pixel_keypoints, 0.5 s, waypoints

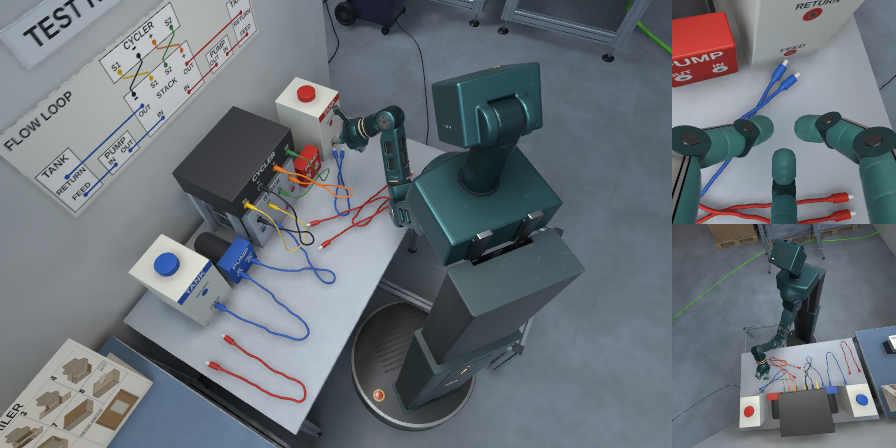R 41 -278 1343, -18 -2 98, 95 -25 17, 19, tips 0 -18 152, 16 9 152, -16 9 152. Base. Camera 2055, -6 -50 -86

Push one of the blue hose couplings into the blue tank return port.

R502395605500411601512403593t500500500i500500500m500501500 B500500500
